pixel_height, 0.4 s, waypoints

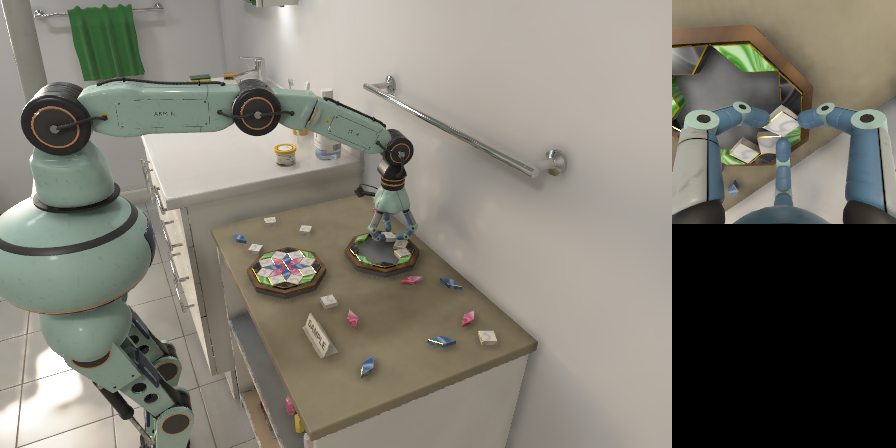R 137 705 1131, 0 100 0, 81 0 58, 35, tips 0 -26 132, 22 12 131, -22 12 133. Base. Camera 732, 0 51 86, 100 1 0

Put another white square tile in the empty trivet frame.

R383227057500500500507t500497500i504503502m497502500
